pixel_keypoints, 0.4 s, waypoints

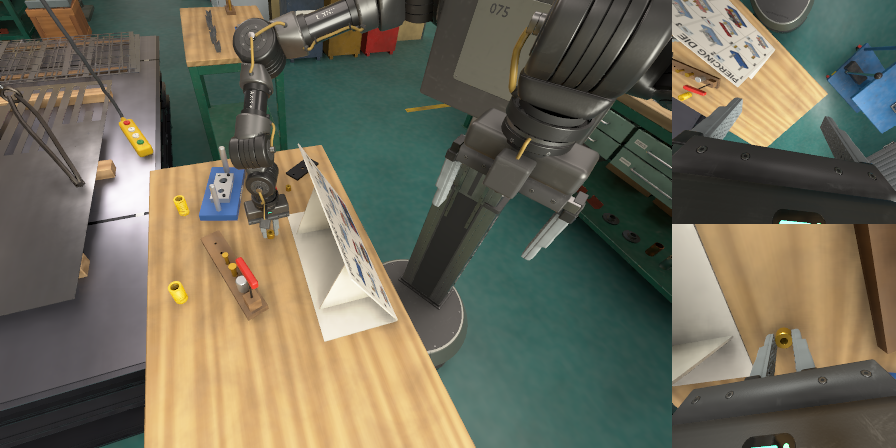R -191 23 968, -6 65 76, -94 23 -27, 22. L 181 -5 407, -6 65 76, 74 54 -40, 110. Base. Camera 1635, 6 -65 -76

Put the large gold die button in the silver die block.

R429457479437501478429504484 L696369500 B500500500
